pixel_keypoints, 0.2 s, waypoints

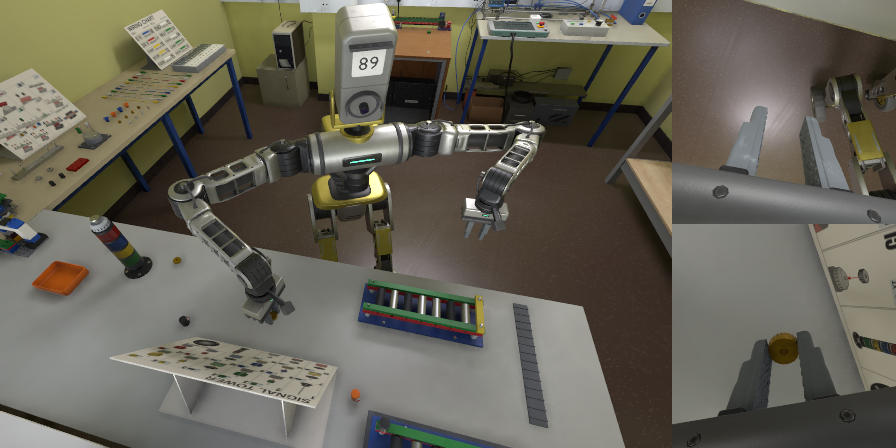R -170 243 836, 4 67 74, -41 69 -60, 24. L 416 31 944, 4 67 74, -97 -15 19, 30. Base. Camera 1665, -4 -67 -74

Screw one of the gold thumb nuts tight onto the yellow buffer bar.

R445610476454639470450649487 L648471500627512500645516500 B500500500
